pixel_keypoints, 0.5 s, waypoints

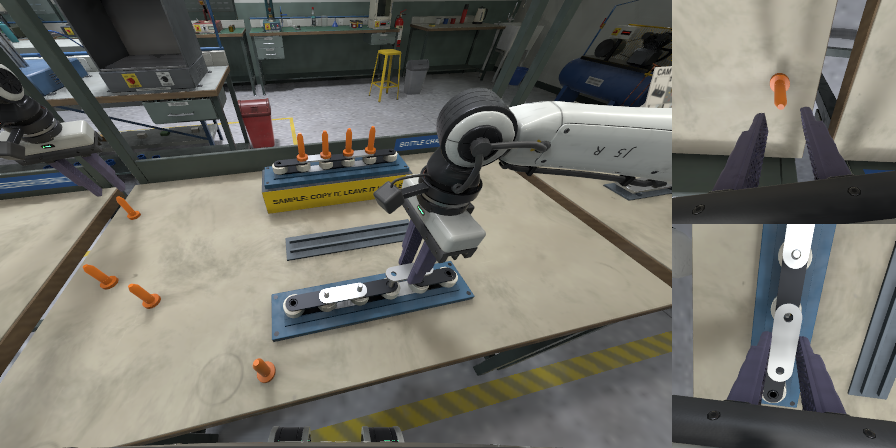R 138 82 413, 0 69 73, -21 -71 67, 28. L -579 -93 569, -11 50 86, -90 31 -30, 38. Base. Camera 449, 0 -69 -72

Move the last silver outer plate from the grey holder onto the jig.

R591505519576583524568557506 L230389500 B500500500
